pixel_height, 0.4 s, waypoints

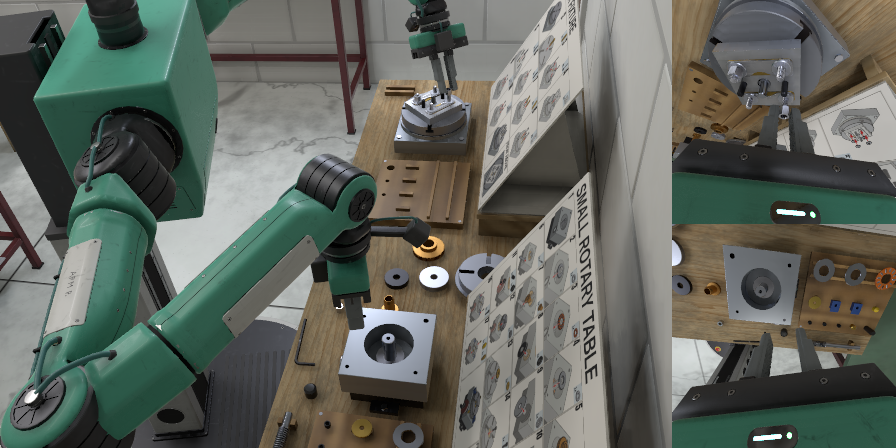R -59 702 601, 0 100 0, 7 0 -100, 30. L 147 785 1274, 15 88 -44, 95 -1 30, 14. Base. Camera 906, -8 67 74, 99 12 0

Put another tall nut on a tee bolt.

R354309204500500500501 L446089112500500500486 B500500500
